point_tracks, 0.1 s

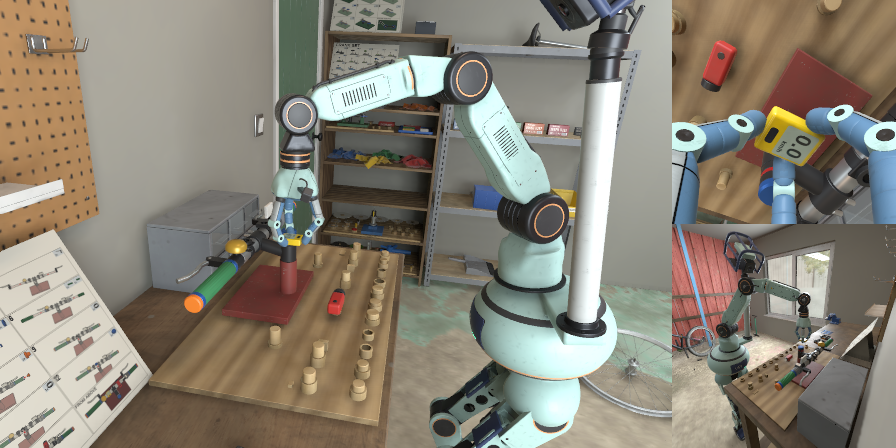R -88 27 896, -5 94 33, -98 -10 15, 34, tips 0 -23 146, 23 14 146, -22 13 146. Base. Camera 1410, 5 -94 -34
0: (293.7, 179.9, 0.857)
1: (305.4, 237.2, 0.892)
2: (280.3, 234.4, 0.900)
3: (0.000, -0.023, 0.146)
4: (0.023, 0.014, 0.146)
5: (-0.022, 0.013, 0.146)
base: (0.000, 0.000, 0.000)

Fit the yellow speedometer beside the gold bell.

0: (269.8, 169.7, 0.874)
1: (278.6, 225.9, 0.911)
2: (260.7, 223.8, 0.917)
3: (0.000, -0.015, 0.143)
4: (0.012, 0.007, 0.142)
5: (-0.010, 0.007, 0.141)
